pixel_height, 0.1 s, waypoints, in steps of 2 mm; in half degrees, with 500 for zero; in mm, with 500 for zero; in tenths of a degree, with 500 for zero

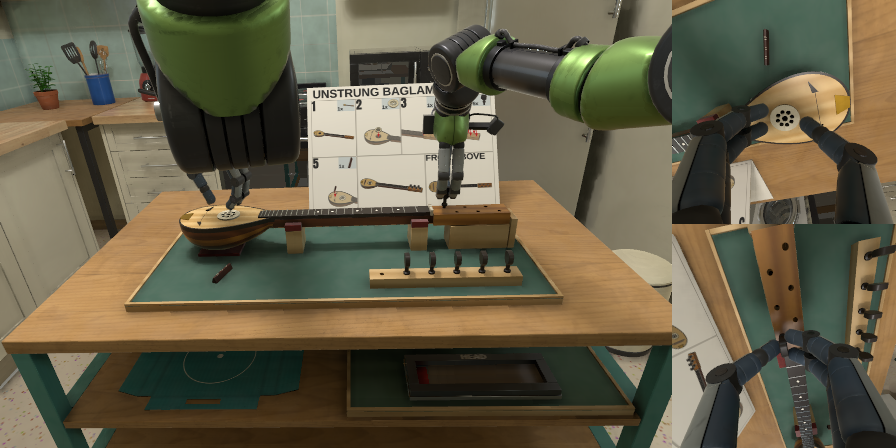R 187 289 721, -1 100 -4, -11 -4 -99, 5, tips 0 -12 144, 12 9 146, -12 11 146. L -219 284 710, 0 100 0, -92 0 39, 34, tips 0 26 145, 12 -25 146, -12 -25 147. Base. Camera 1289, -2 44 90, 100 5 0

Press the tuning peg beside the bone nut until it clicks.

R444188500500499500501t500499500i500501500m500502500 L221197502500500500499t500500500i500500500m500500500 B499500500
